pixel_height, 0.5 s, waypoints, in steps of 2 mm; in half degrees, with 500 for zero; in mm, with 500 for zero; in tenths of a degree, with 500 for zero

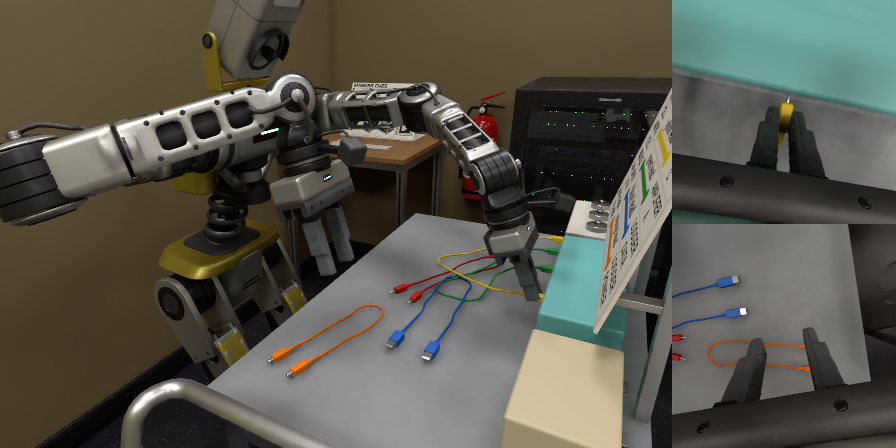R -8 264 547, 26 96 -15, -51 0 -86, 36. L 315 391 672, 34 92 -20, -51 0 -86, 11. Base. Camera 1292, -1 37 93, 100 3 0

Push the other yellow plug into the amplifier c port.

R335258514500500500500 L536291450499500499489
